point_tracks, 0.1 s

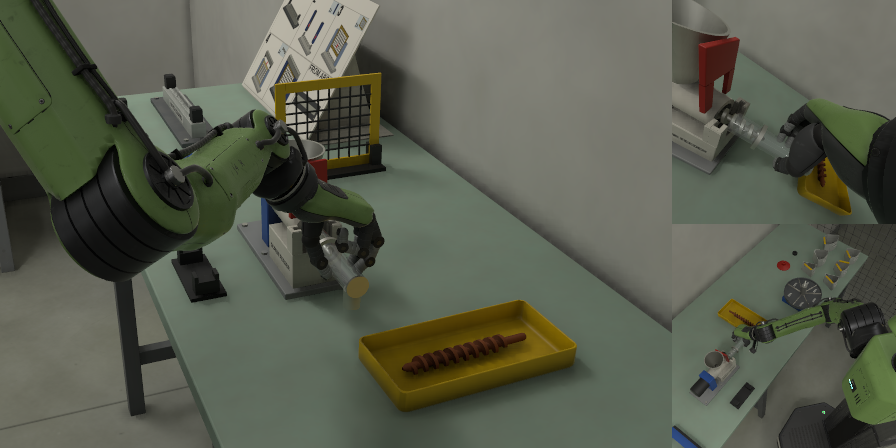R 6 52 1090, 5 86 51, 92 -24 31, 24, tips 14 27 124, 24 66 125, 6 66 125, -10 43 56. Camera 615, 1 -90 -45
0: (334.9, 180.3, 1.028)
1: (323.9, 268.4, 1.083)
2: (355.8, 259.4, 1.096)
3: (0.014, 0.027, 0.124)
4: (0.024, 0.066, 0.125)
5: (0.006, 0.066, 0.125)
6: (-0.010, 0.043, 0.056)

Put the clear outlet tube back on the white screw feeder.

0: (333.4, 177.9, 1.032)
1: (327.7, 264.3, 1.089)
2: (348.9, 258.3, 1.099)
3: (0.015, 0.045, 0.118)
4: (0.023, 0.057, 0.123)
5: (0.006, 0.056, 0.122)
6: (-0.010, 0.042, 0.056)
